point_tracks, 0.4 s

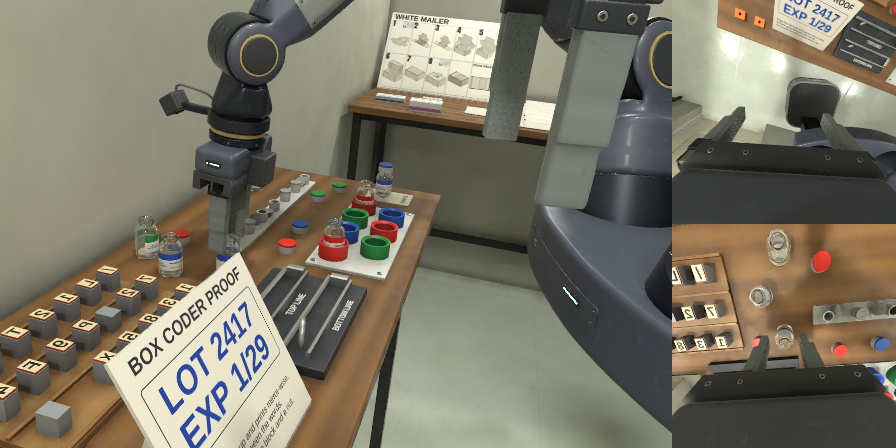R -133 12 713, -17 90 40, 28 -35 89, 42. L 102 -42 308, -8 92 38, 4 -38 92, 110. Camera 353, 9 -92 -38
0: (235.9, 139.5, 0.665)
1: (214.8, 242.7, 0.685)
2: (237.3, 224.2, 0.741)
10: (583.7, -115.6, 0.262)
11: (500.1, 117.1, 0.368)
12: (567.7, 181.8, 0.248)

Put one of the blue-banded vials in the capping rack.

0: (236.4, 155.0, 0.673)
1: (215.2, 256.4, 0.693)
2: (237.4, 237.2, 0.749)
10: (583.7, -115.6, 0.262)
11: (500.0, 117.1, 0.368)
12: (567.6, 181.8, 0.248)
